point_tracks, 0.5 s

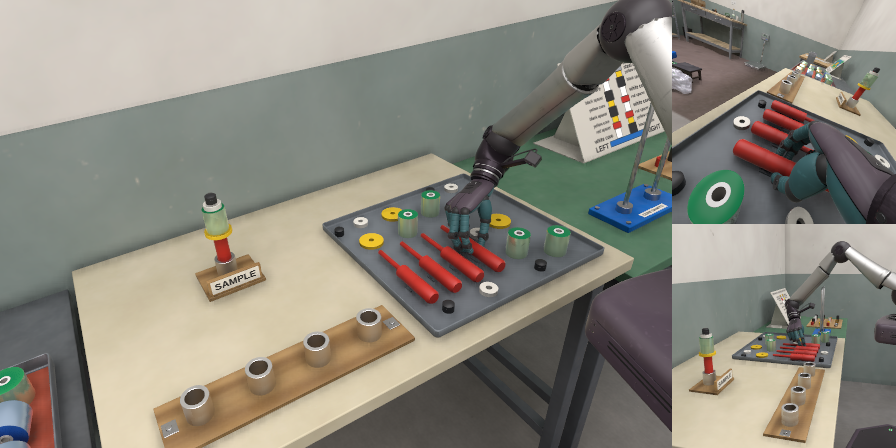R 285 45 1023, 10 98 17, -86 17 -48, 22, tips 15 28 124, 23 66 125, 6 65 125, -10 40 63, -21 39 57. Base. Camera 628, -7 -84 -53
0: (469.4, 187.1, 1.002)
1: (479.9, 242.7, 1.033)
2: (465.0, 246.7, 1.013)
3: (0.015, 0.028, 0.124)
4: (0.023, 0.066, 0.125)
5: (0.006, 0.065, 0.125)
6: (-0.010, 0.040, 0.063)
7: (-0.021, 0.039, 0.057)
base: (0.000, 0.000, 0.000)

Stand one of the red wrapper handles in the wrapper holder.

0: (462.2, 169.2, 0.944)
1: (466.5, 228.0, 0.983)
2: (456.6, 230.7, 0.970)
3: (0.017, 0.051, 0.116)
4: (0.022, 0.054, 0.121)
5: (0.006, 0.054, 0.121)
6: (-0.010, 0.040, 0.058)
7: (-0.021, 0.039, 0.054)
